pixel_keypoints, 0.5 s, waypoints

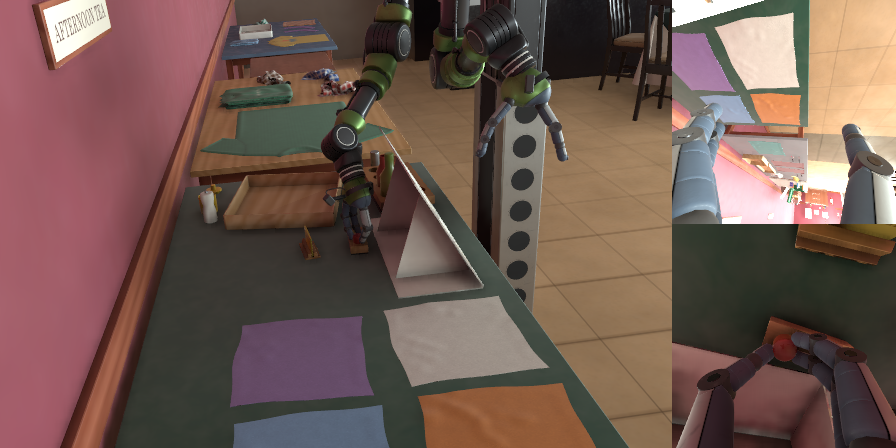R 56 27 1580, 6 89 44, -48 -36 80, 17, tips 0 -18 145, 12 16 147, -12 15 146. L 345 -136 1174, -8 100 -2, 99 7 -10, 126, tips 0 75 145, 12 -74 147, -12 -74 147. Base. Camera 743, -7 -90 -42

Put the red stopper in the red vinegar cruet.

R519439495523508499519503491t500512496i500488496m500491497 B500500500
